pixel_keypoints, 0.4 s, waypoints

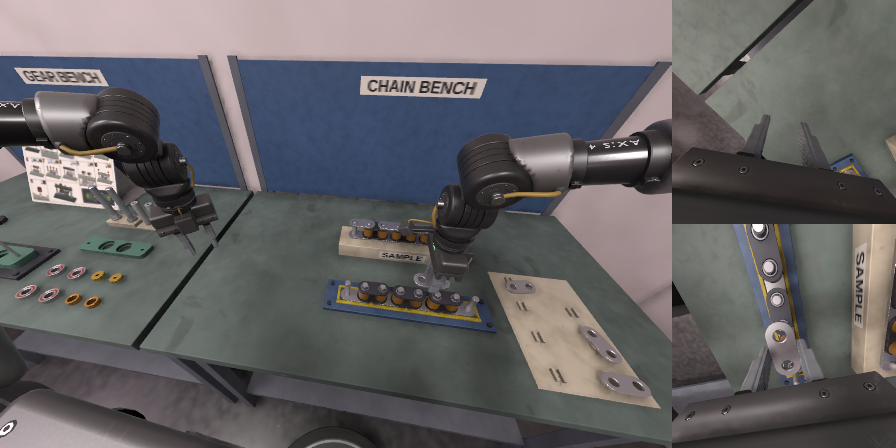R 221 128 515, 1 76 66, 14 -65 75, 36. L -318 52 536, 0 75 66, 86 -34 39, 39. Base. Camera 562, 0 -75 -66

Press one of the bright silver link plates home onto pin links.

R536518544531577565531567512 L344470500 B500500500
